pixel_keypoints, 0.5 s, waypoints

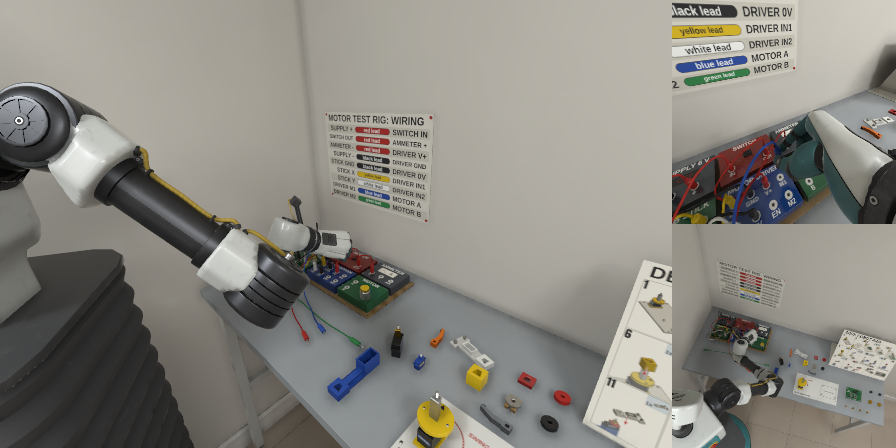R 17 77 941, 19 42 89, 98 -15 -13, 0, tips 15 37 124, 16 58 126, 7 45 63, -10 43 56, -22 42 51. Base. Camera 580, -7 -91 -41

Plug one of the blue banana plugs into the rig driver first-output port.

R503536522502557521509557523t501509497i501493498m500499500r500500500l500500500 B500500500
